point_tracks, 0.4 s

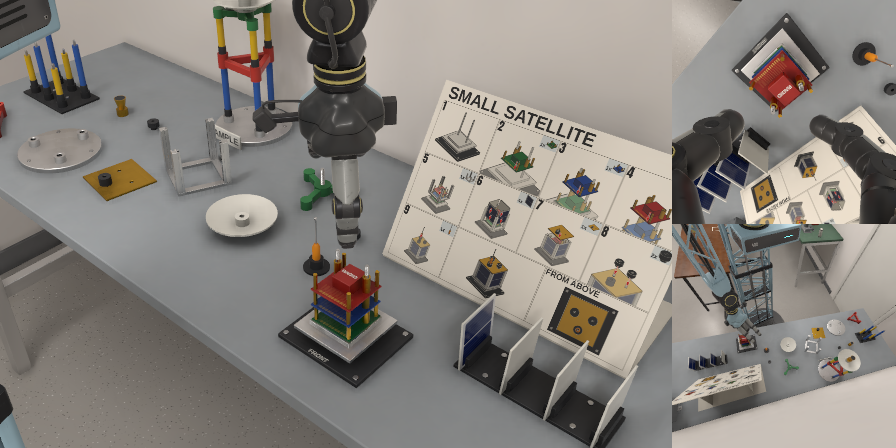R 10 -21 956, 3 80 61, -6 -60 80, 59, tips 0 -48 176, 30 124 157, 0 34 178, -30 123 158. Base. Camera 774, 0 -81 -59
0: (340.5, 124.4, 0.883)
1: (345.4, 225.1, 0.925)
2: (341.0, 189.0, 0.987)
3: (0.000, -0.048, 0.176)
4: (0.030, 0.124, 0.157)
5: (0.000, 0.034, 0.178)
6: (-0.030, 0.123, 0.158)
base: (0.000, 0.000, 0.000)

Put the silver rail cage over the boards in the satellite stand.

0: (339.8, 129.9, 0.889)
1: (344.6, 226.3, 0.936)
2: (341.1, 196.6, 0.987)
3: (0.000, -0.041, 0.176)
4: (0.030, 0.125, 0.157)
5: (0.000, 0.026, 0.178)
6: (-0.030, 0.125, 0.157)
